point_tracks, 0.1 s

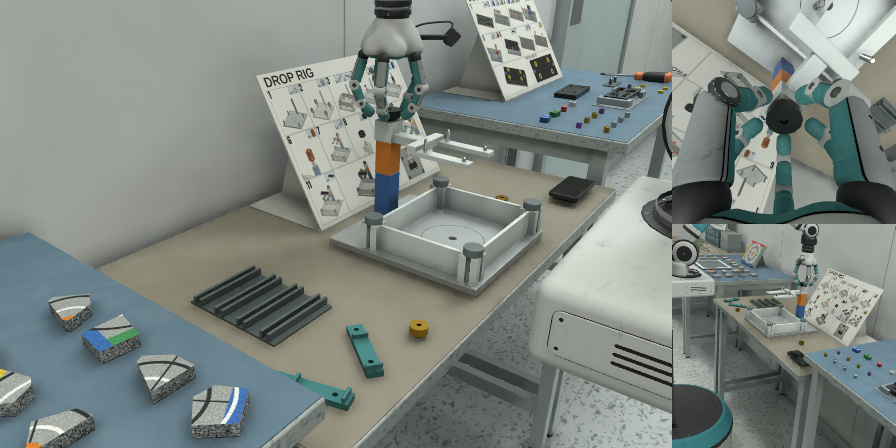R 92 -198 1017, 0 91 42, -83 24 -51, 49, tips 0 -33 146, 31 -10 147, 19 26 147, -20 26 147, -31 -10 147. Base. Camera 471, 0 -91 -42
0: (391.0, 34.5, 0.967)
1: (404.1, 104.5, 1.035)
2: (372.4, 110.2, 0.999)
3: (0.000, -0.033, 0.146)
4: (0.031, -0.010, 0.147)
5: (0.019, 0.026, 0.147)
6: (-0.020, 0.026, 0.147)
7: (-0.031, -0.010, 0.147)
base: (0.000, 0.000, 0.000)

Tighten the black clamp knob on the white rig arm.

0: (391.9, 34.3, 0.966)
1: (397.4, 103.1, 1.044)
2: (380.0, 111.6, 0.989)
3: (0.000, -0.033, 0.147)
5: (0.019, 0.027, 0.146)
7: (-0.031, -0.011, 0.146)
